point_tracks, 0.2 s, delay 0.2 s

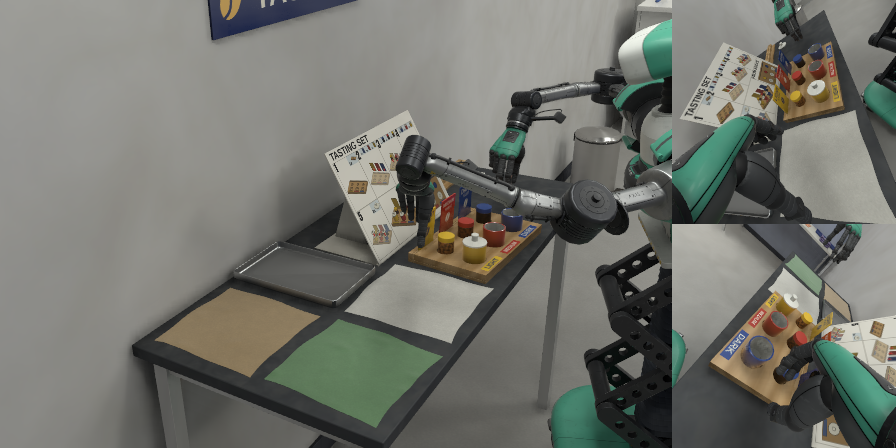R 462 -112 1967, 1 91 42, -58 35 -74, 38, tips 15 21 125, 24 73 125, 7 73 125, -10 40 66, -21 39 59. L 178 11 1520, 3 90 43, -16 42 -89, 96, tips 15 12 123, 21 -106 124, 4 -106 125, -13 -107 122, -28 -104 102. Base. Camera 1676, -3 -91 -42
0: (512.6, 137.6, 1.917)
1: (513.0, 177.5, 1.988)
2: (504.2, 184.1, 1.945)
3: (0.015, 0.021, 0.125)
4: (0.024, 0.073, 0.125)
5: (0.007, 0.073, 0.125)
6: (-0.010, 0.040, 0.066)
7: (-0.021, 0.039, 0.059)
10: (423.0, 173.8, 1.469)
11: (419.8, 240.8, 1.468)
12: (423.2, 216.5, 1.571)
13: (0.015, 0.012, 0.123)
14: (0.021, -0.106, 0.124)
15: (0.004, -0.106, 0.125)
16: (-0.013, -0.107, 0.122)
17: (-0.028, -0.104, 0.102)
base: (0.000, 0.000, 0.000)

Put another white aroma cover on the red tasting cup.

0: (505.4, 132.1, 1.997)
1: (507.0, 170.6, 2.067)
2: (497.0, 176.7, 2.027)
7: (-0.021, 0.040, 0.059)
10: (422.9, 173.8, 1.469)
11: (419.7, 240.8, 1.468)
12: (423.1, 216.6, 1.571)
